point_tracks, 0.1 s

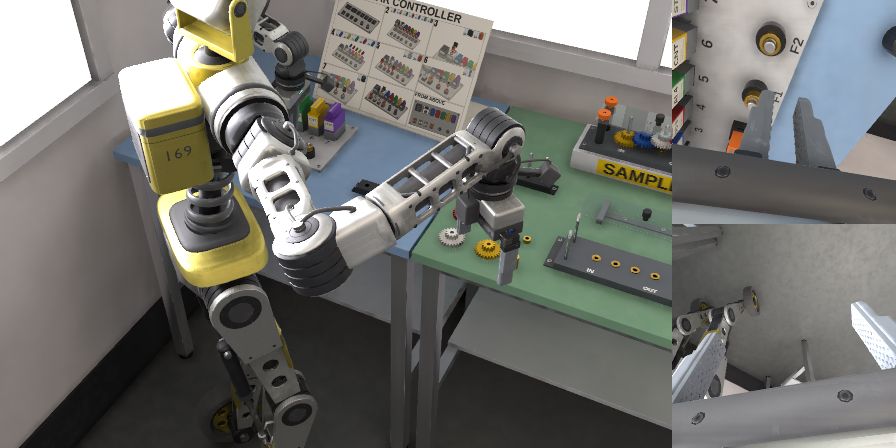R 219 39 1266, 4 75 66, 38 60 -70, 110. L -104 -220 1960, -4 73 68, -39 62 -68, 19. Base. Camera 1232, -4 -75 -67
0: (489.1, 186.9, 1.186)
1: (461.5, 223.0, 1.311)
2: (505.6, 278.0, 1.220)
10: (289.7, 82.9, 1.878)
11: (286.1, 131.6, 1.947)
12: (293.2, 122.5, 1.973)
base: (0.000, 0.000, 0.000)

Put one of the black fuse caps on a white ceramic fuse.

0: (489.2, 187.0, 1.186)
1: (461.5, 223.1, 1.311)
2: (505.7, 278.1, 1.220)
10: (291.2, 99.4, 1.851)
11: (288.7, 148.2, 1.920)
12: (294.0, 138.1, 1.947)
